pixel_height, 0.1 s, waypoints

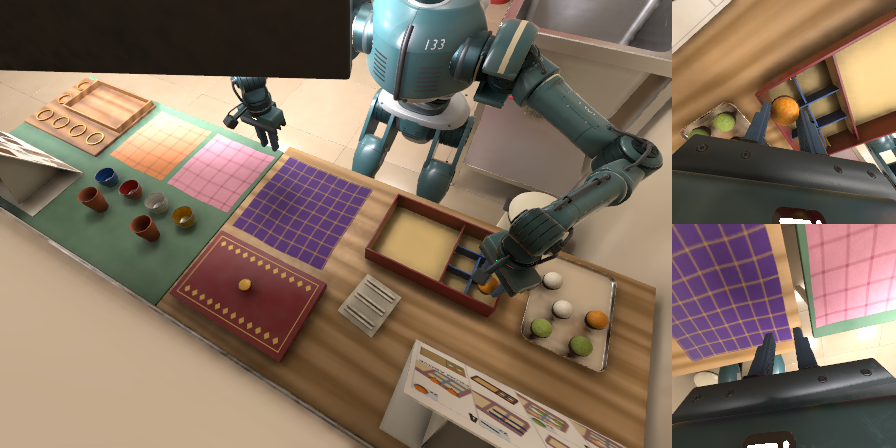R -214 664 683, 0 100 0, -86 0 51, 26. L 294 686 276, 0 100 0, -31 0 95, 37. Base. Camera 785, -4 85 53, 100 5 0

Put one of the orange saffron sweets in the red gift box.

R269143121500500500500 L487286079500499499496 B500500500
